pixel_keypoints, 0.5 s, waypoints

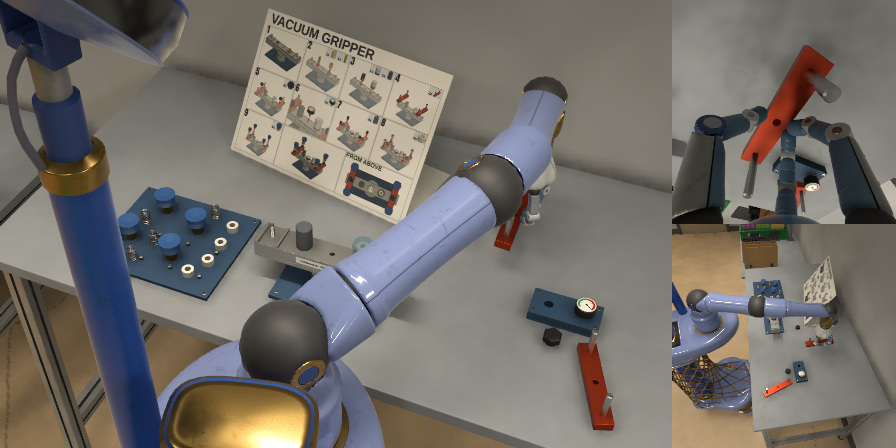R 333 -17 1582, -1 73 68, 92 27 -27, 20, tips 0 -30 146, 5 10 141, -7 10 141. Base. Camera 1145, 1 -73 -68

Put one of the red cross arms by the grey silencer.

R609369441597451443611456445t500522491i493484491m508486492
